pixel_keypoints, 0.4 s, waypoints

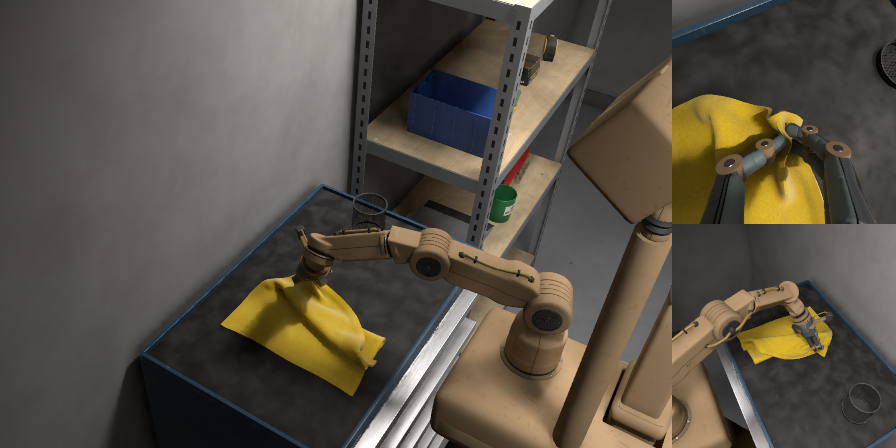R -57 116 1617, -13 29 95, 89 -38 24, 0, tips 0 -5 118, 10 7 121, -10 9 121. Camera 1176, 4 -76 -65

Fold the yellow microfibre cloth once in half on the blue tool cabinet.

R472547477454572475461567477t500516490i500485492m500483492
